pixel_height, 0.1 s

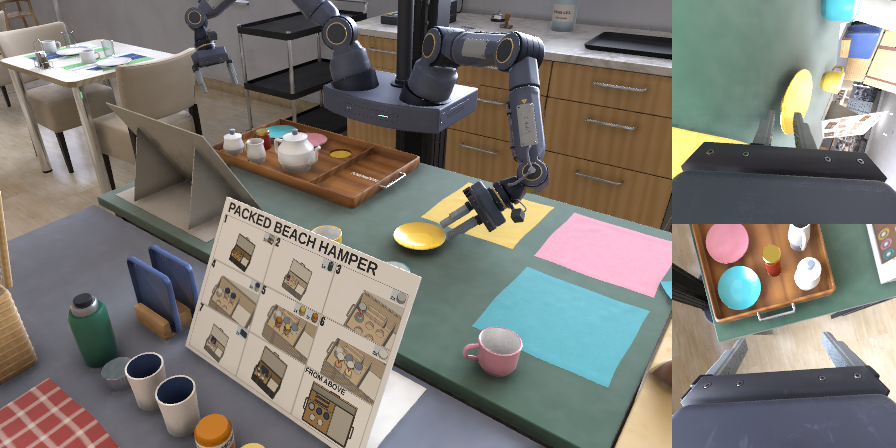R -412 526 1834, 28 90 -32, -76 0 -65, 109. L 247 678 1110, -83 54 -8, -54 -84 -5, 26. Base. Camera 711, -2 51 86, 100 3 0

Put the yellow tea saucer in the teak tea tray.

L446229028 B500500500
